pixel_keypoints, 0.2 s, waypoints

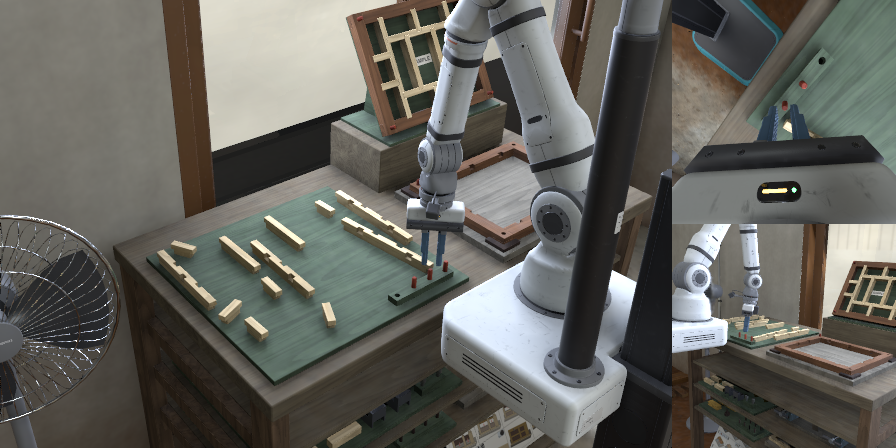R 194 70 1589, -2 90 43, -99 -6 9, 18. Camera 996, 1 -84 -54

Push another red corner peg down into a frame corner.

R597475505603557505585555505
